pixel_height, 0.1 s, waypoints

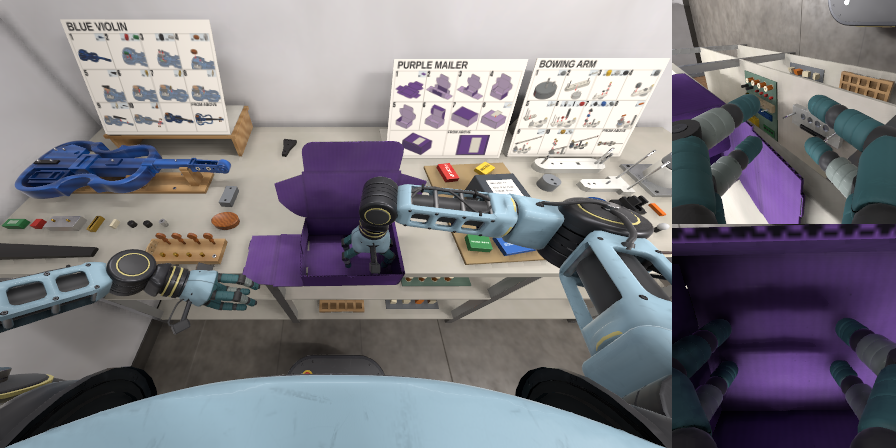R 77 525 263, 0 100 0, -100 0 -1, 74, tips 19 -46 131, 19 45 131, -19 45 131, -19 -46 131. L -209 531 163, 75 66 1, -66 75 0, 34, tips 19 25 131, 19 -25 131, -19 -25 131, -19 25 131. Base. Head 0 55. Camera 542, 0 82 57, 100 0 0

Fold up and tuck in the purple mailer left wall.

R364258007500500500502t500500500i500502500m500500500r500500501 L249289008500501500499t500500500i500500500m500500500r500500500 B500500500 E502499
